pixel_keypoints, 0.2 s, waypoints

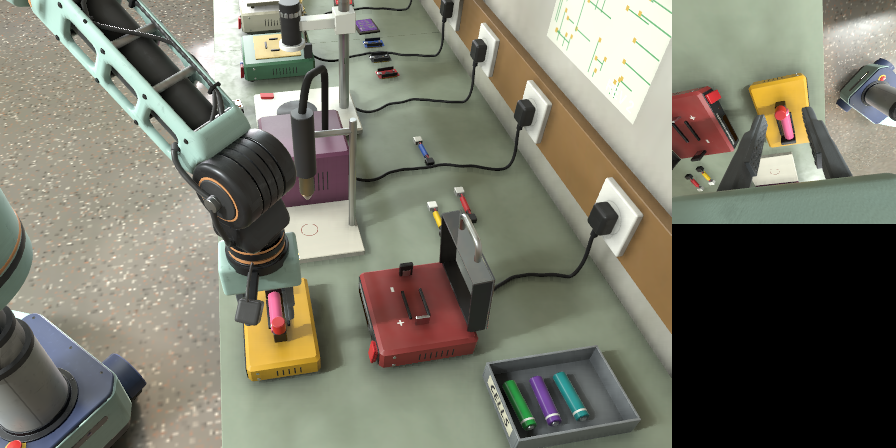R -84 119 696, 2 71 71, -99 13 -11, 40. Camera 691, -1 -71 -70

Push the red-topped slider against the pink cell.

R409507478460601483381618476
